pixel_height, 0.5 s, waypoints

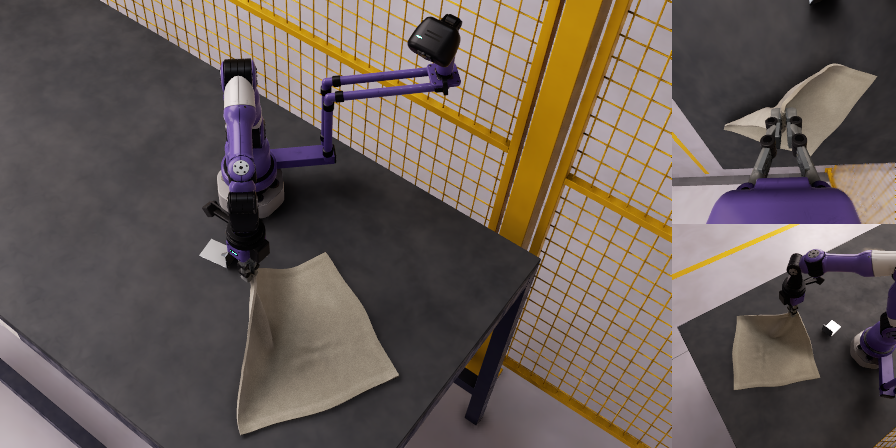R -134 1370 900, 0 100 -1, 64 1 77, 4. Camera 1537, 2 80 60, 100 -2 0

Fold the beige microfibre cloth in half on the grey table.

R254263171501494500496
